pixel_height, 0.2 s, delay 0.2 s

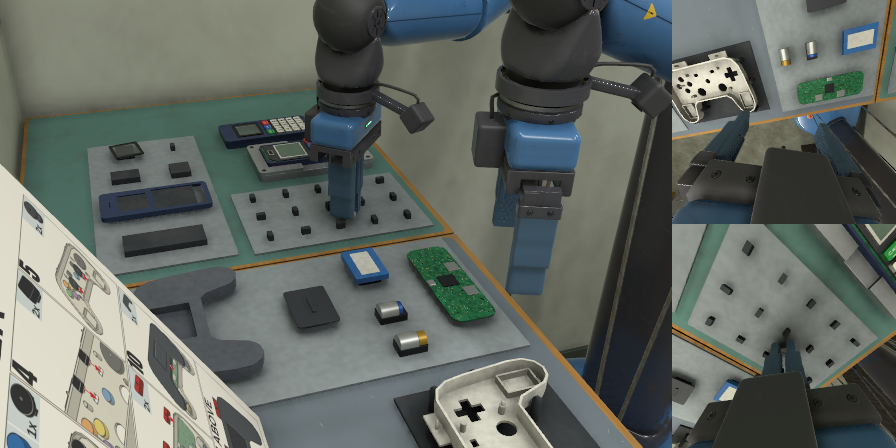R 16 431 765, 0 100 0, 40 0 92, 9. L 158 338 532, 0 100 0, 8 0 100, 94. Camera 448, 1 51 86, 100 -1 0

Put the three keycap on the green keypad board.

R345185040500484500498 L516243110
